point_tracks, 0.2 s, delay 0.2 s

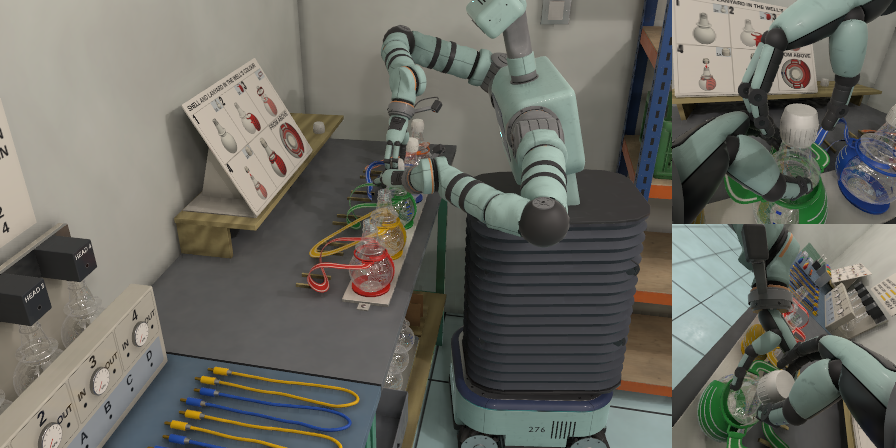R 149 -144 1601, 4 87 48, -44 45 -78, 47, tips 12 10 105, 20 69 105, 5 69 105. L 148 -96 1621, 16 20 97, 97 14 -19, 42, tips 15 -11 104, 20 -62 105, 6 -69 105. Base. Camera 1596, -5 -88 -47
0: (396.6, 116.6, 1.543)
1: (401.3, 158.7, 1.627)
2: (391.2, 169.1, 1.575)
3: (0.012, 0.010, 0.105)
4: (0.020, 0.069, 0.105)
5: (0.005, 0.069, 0.105)
10: (391.9, 170.2, 1.505)
11: (408.0, 185.4, 1.615)
12: (383.1, 182.1, 1.627)
13: (0.015, -0.011, 0.104)
14: (0.020, -0.062, 0.105)
15: (0.006, -0.069, 0.105)
base: (0.000, 0.000, 0.000)

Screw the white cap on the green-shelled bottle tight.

0: (396.1, 116.7, 1.544)
1: (391.1, 158.9, 1.629)
2: (401.2, 169.2, 1.573)
5: (0.005, 0.069, 0.106)
10: (391.9, 170.8, 1.506)
11: (404.9, 185.6, 1.618)
12: (386.0, 183.0, 1.626)
13: (0.015, -0.036, 0.099)
14: (0.019, -0.051, 0.103)
15: (0.005, -0.059, 0.103)
